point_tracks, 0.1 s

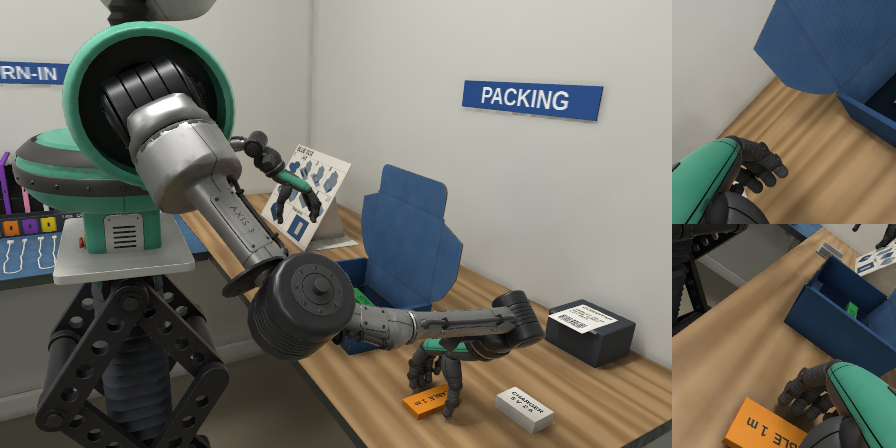R 159 284 797, -15 95 28, -49 -32 81, 63, tips 15 7 125, 21 86 126, 4 85 125, -12 86 122, -27 86 109. L -103 -15 1275, -4 95 30, -97 4 -26, 73, tips 15 -3 125, 21 -91 125, 4 -91 126, -12 -91 122, -27 -93 108. Base. Camera 524, 4 -95 -30
0: (446.3, 329.8, 0.763)
1: (447.7, 409.6, 0.763)
2: (415.1, 379.1, 0.831)
3: (0.015, 0.007, 0.125)
4: (0.021, 0.086, 0.126)
5: (0.004, 0.085, 0.125)
6: (-0.012, 0.086, 0.122)
7: (-0.027, 0.086, 0.109)
10: (296.7, 173.0, 1.239)
11: (278.7, 218.0, 1.263)
12: (313.3, 216.6, 1.287)
13: (0.015, -0.003, 0.125)
14: (0.021, -0.091, 0.125)
15: (0.004, -0.091, 0.126)
16: (-0.012, -0.091, 0.122)
17: (-0.027, -0.093, 0.108)
base: (0.000, 0.000, 0.000)

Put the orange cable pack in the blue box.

0: (445.6, 332.2, 0.764)
1: (445.8, 410.4, 0.767)
2: (416.3, 382.6, 0.829)
3: (0.015, 0.011, 0.125)
4: (0.021, 0.082, 0.126)
5: (0.004, 0.080, 0.125)
6: (-0.012, 0.081, 0.122)
7: (-0.027, 0.081, 0.109)
10: (296.6, 172.9, 1.239)
11: (278.6, 218.0, 1.263)
12: (313.1, 216.5, 1.287)
13: (0.015, -0.004, 0.125)
16: (-0.012, -0.092, 0.122)
